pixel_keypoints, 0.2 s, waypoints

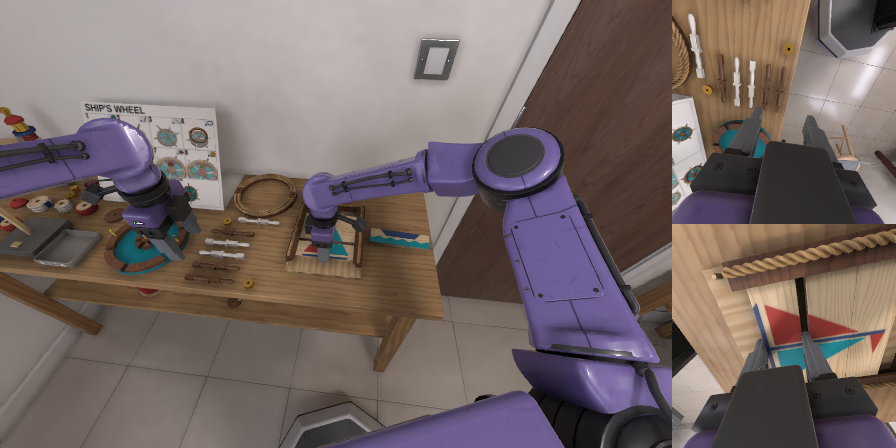R -28 70 698, 0 66 75, 12 -74 66, 49. L -308 33 517, 0 66 75, -11 75 -66, 59. Base. Camera 593, 0 -66 -75

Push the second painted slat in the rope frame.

R487493500487555493490519507 L317458500 B500500500
